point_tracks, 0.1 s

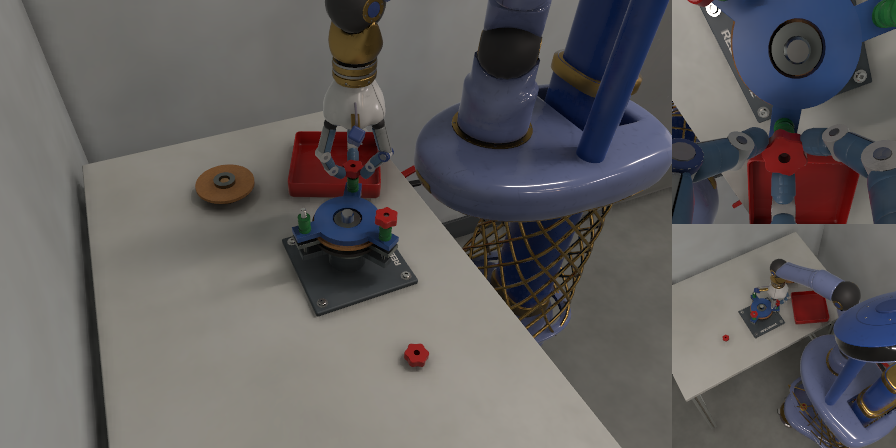R 26 -89 822, 1 72 69, -87 -33 36, 26, tips 0 -21 146, 18 11 145, -18 10 145. Camera 647, -1 -73 -69
0: (353.2, 95.5, 0.740)
1: (365.6, 169.4, 0.814)
2: (339.1, 160.5, 0.831)
3: (0.000, -0.021, 0.146)
4: (0.018, 0.011, 0.145)
5: (-0.018, 0.010, 0.145)

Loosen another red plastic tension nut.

0: (353.2, 95.3, 0.739)
1: (362.3, 164.7, 0.822)
2: (341.9, 164.8, 0.822)
3: (0.000, -0.011, 0.142)
4: (0.006, 0.003, 0.139)
5: (-0.004, 0.004, 0.139)
